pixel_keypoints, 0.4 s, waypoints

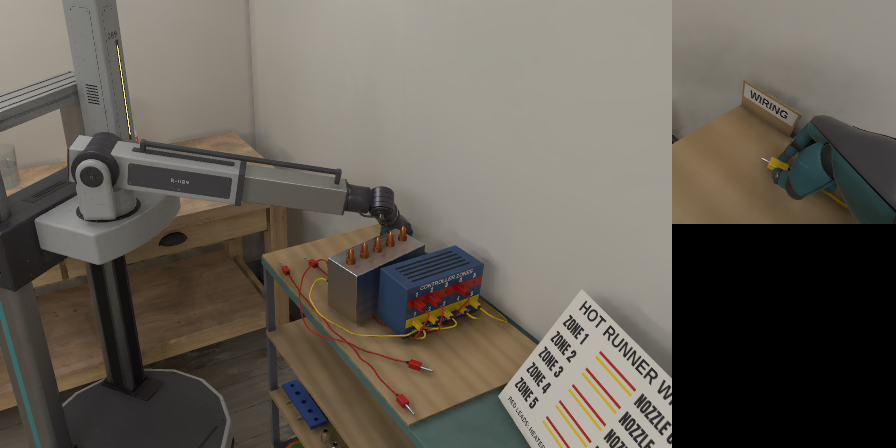R 155 53 1986, -23 73 64, 79 -24 56, 0, tips 15 39 122, 16 61 122, 7 34 82, -8 29 71, -16 30 61. Base. Camera 1884, 1 -88 -48

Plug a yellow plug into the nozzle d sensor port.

R559470491547514497553513494t505528485i505473489m500499494r500499494l500500496 B500500500
